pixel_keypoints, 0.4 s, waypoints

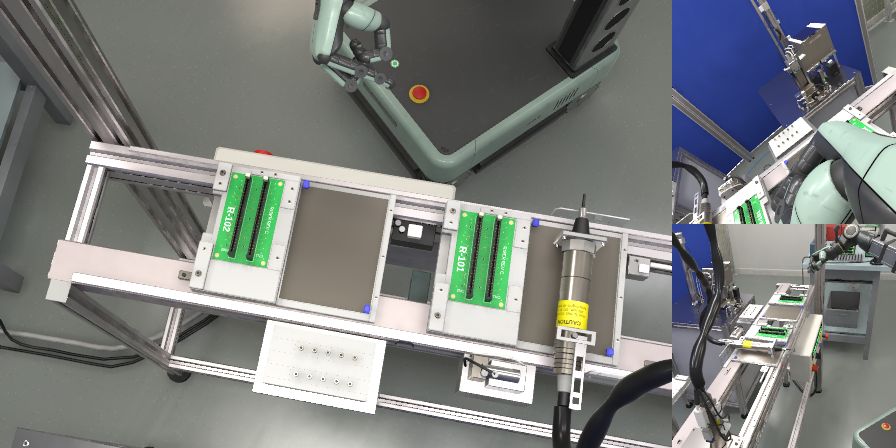R 60 -172 966, 73 61 32, -66 74 10, 0, tips 21 44 81, 18 46 124, 6 43 74, -10 40 67. Camera 1985, -1 -30 -95

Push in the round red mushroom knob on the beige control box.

R460178583523286571511299574t500500500i500502500m500500500r500500500
